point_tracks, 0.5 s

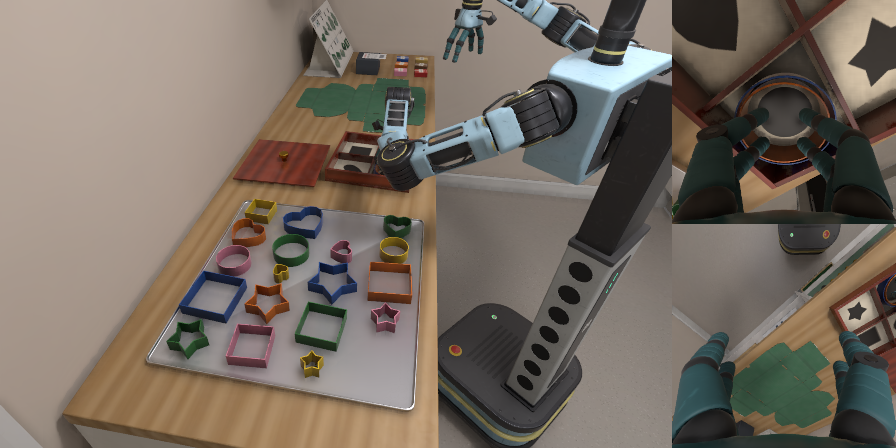R 417 -560 1375, 1 78 63, -78 40 -49, 112, tips 19 -66 131, 19 66 131, -19 66 131, -19 -66 131. L 176 -180 1324, 1 78 63, 77 -40 49, 30, tips 19 23 131, 19 -23 131, -19 -24 131, -19 23 131. Base. Camera 1589, 0 -78 -63
0: (469.6, 11.6, 1.300)
1: (474.8, 47.8, 1.407)
2: (449.5, 55.9, 1.343)
3: (0.019, -0.066, 0.131)
4: (0.019, 0.066, 0.131)
5: (-0.019, 0.066, 0.131)
6: (-0.019, -0.066, 0.131)
10: (394.1, 131.0, 1.249)
11: (396.6, 163.3, 1.337)
12: (385.2, 168.6, 1.312)
13: (0.019, 0.023, 0.131)
14: (0.019, -0.023, 0.131)
15: (-0.019, -0.024, 0.131)
16: (-0.019, 0.023, 0.131)
base: (0.000, 0.000, 0.000)

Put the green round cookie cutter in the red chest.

0: (469.6, 11.6, 1.300)
1: (474.8, 47.9, 1.407)
2: (449.5, 55.9, 1.343)
10: (394.4, 120.6, 1.225)
11: (397.0, 154.1, 1.313)
12: (385.2, 159.5, 1.287)
13: (0.019, 0.024, 0.131)
14: (0.019, -0.024, 0.131)
16: (-0.019, 0.024, 0.131)
